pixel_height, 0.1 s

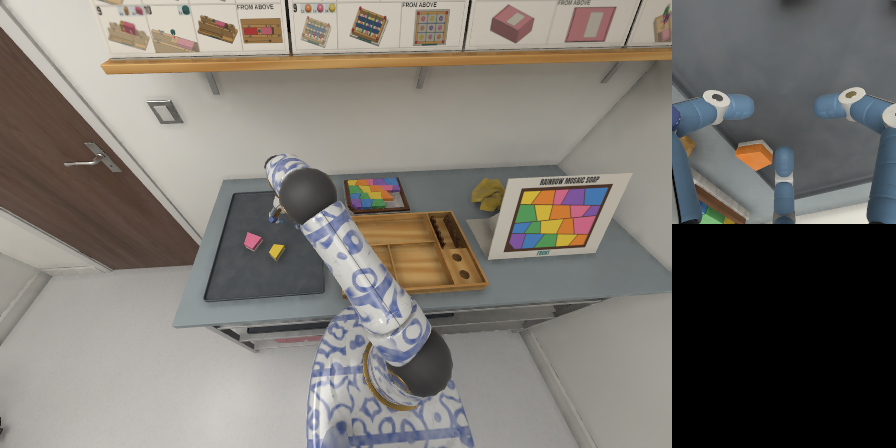R -168 671 530, 1 100 1, -63 0 78, 53, tips 0 -35 136, 30 17 136, -30 17 136. Base. Camera 745, 0 79 61, 100 0 0

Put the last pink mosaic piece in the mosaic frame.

R273225070500498501501t500500500i500500500m500500500
